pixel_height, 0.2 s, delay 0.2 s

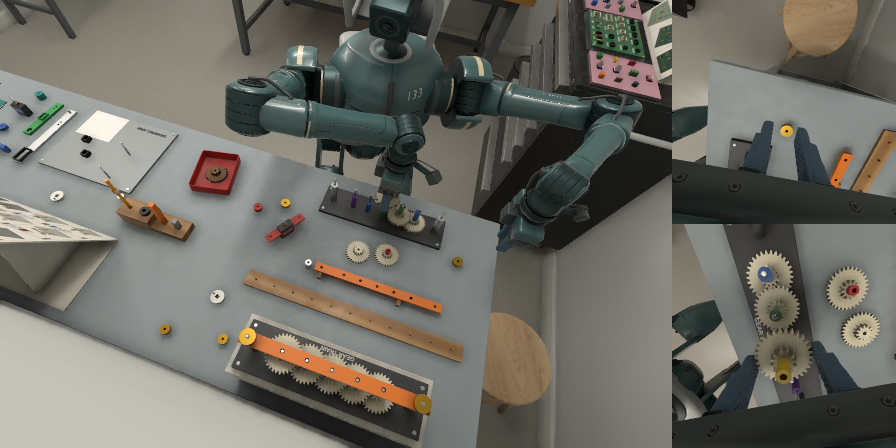R 166 682 482, 0 100 0, -33 0 -94, 62. L 412 652 346, 0 100 0, -33 0 -95, 26. Base. Camera 785, 5 86 50, 100 -5 0

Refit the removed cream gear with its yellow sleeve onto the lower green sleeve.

R386197092500500500486 L502240134
